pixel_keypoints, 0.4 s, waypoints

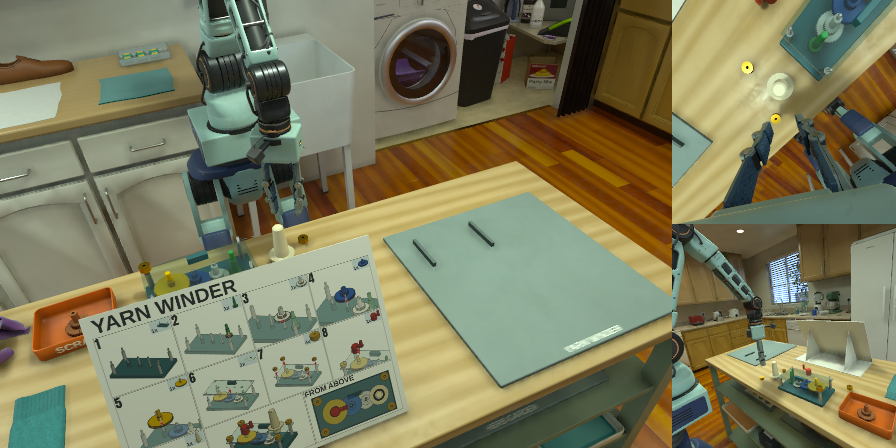R -111 -45 1080, 5 79 61, -99 -5 15, 42. Base. Camera 740, -6 -79 -61

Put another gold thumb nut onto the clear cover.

R458430545475489555451503529 B500500500
